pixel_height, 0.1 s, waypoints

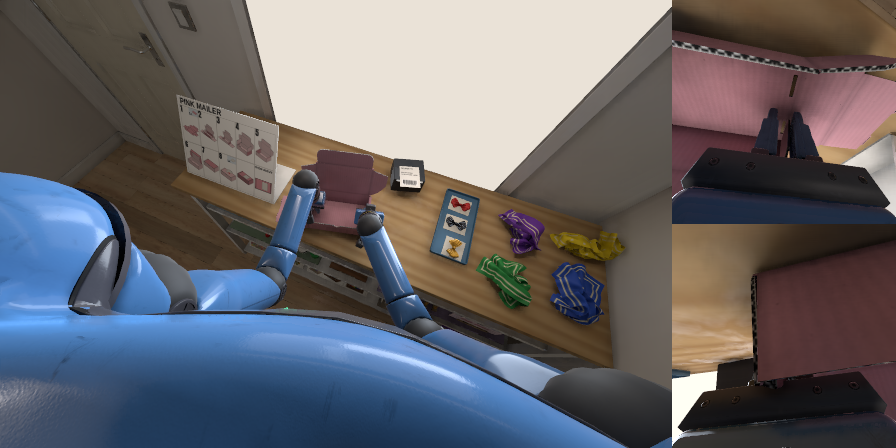R 123 798 476, 10 74 66, -99 -1 17, 15. L -81 803 496, 3 98 19, -99 0 16, 20. Camera 824, 0 88 47, 100 0 0

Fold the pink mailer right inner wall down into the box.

R368213012504501498499 L314207018500500500499
